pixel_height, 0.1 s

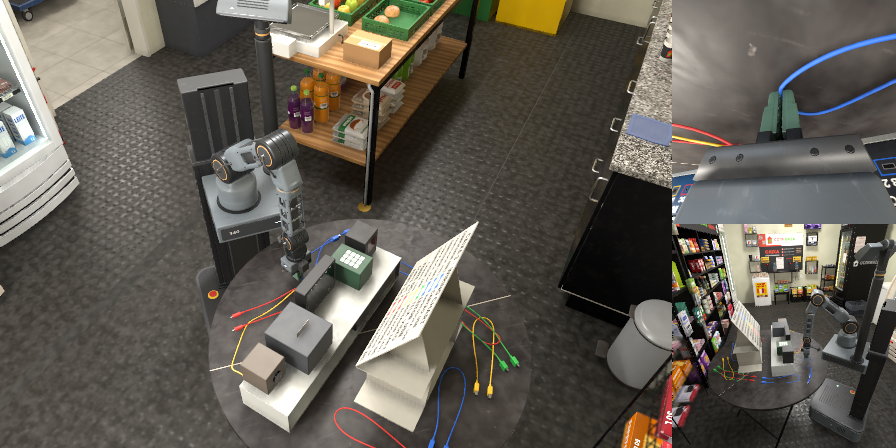R -121 1516 1231, 0 100 0, 71 0 71, 3. Base. Camera 1535, 1 72 70, 100 -1 0

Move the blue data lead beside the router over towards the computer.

R296273018500500500519 B500500500
